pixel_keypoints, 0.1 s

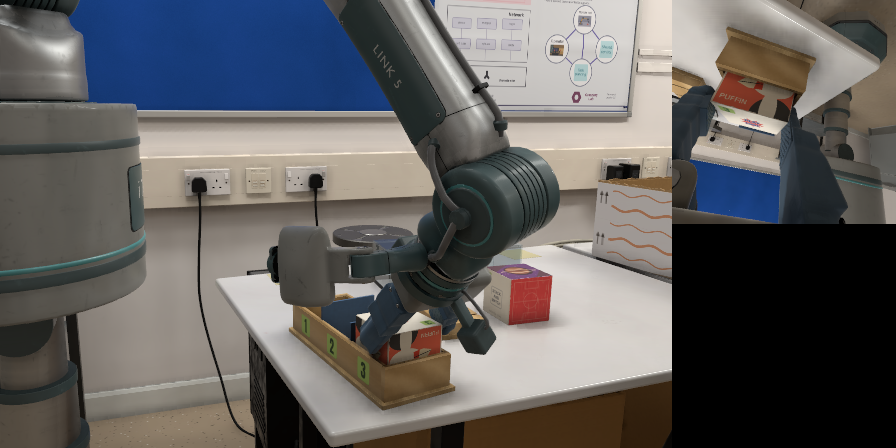R 44 124 650, -33 57 75, -88 10 -46, 77. Camera 318, 0 -98 -20

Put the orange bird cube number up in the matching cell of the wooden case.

R586583501564656491512672510
